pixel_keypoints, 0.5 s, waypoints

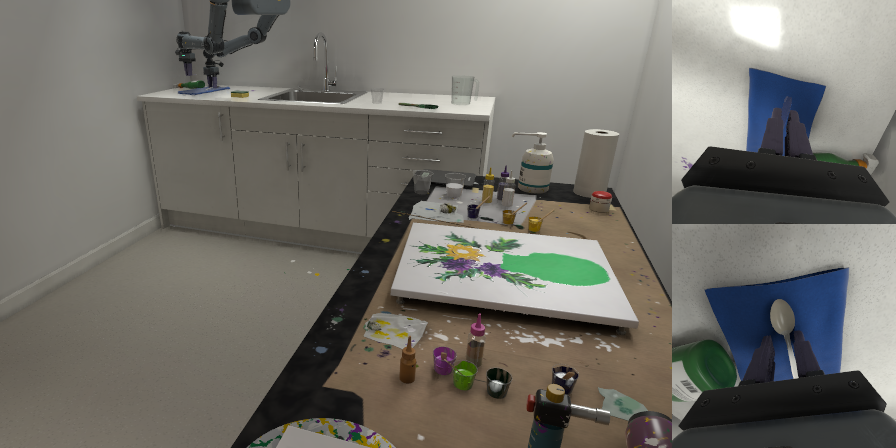R -820 -917 3264, 1 92 39, 87 18 -45, 30. L -916 -937 3057, 0 92 39, -87 -19 45, 10. Base. Camera 617, 0 -92 -39

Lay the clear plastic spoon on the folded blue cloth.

R374245490373274490379275490 L354256512355286510357286513
